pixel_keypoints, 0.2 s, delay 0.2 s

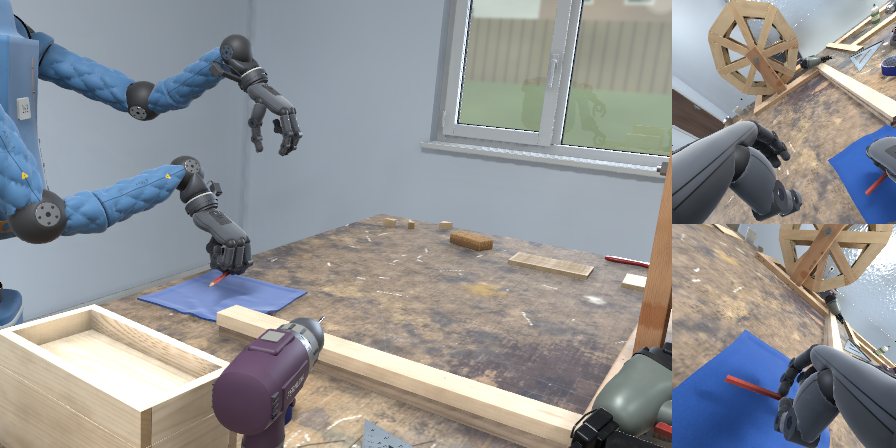R -214 102 1299, -7 97 22, 86 17 -48, 0, tips 17 35 107, 24 51 110, 6 44 66, -13 40 58. L -137 -165 1385, -7 97 22, -93 -15 35, 42, tips 17 -18 123, 26 -76 124, 6 -76 124, -13 -40 67. Camera 453, 7 -97 -22

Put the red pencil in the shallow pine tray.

R395487500389572500397575500t502506497i499494496m500501498r500502498 L438299500422382501449386499t500500500i500500500m500500500r500500500
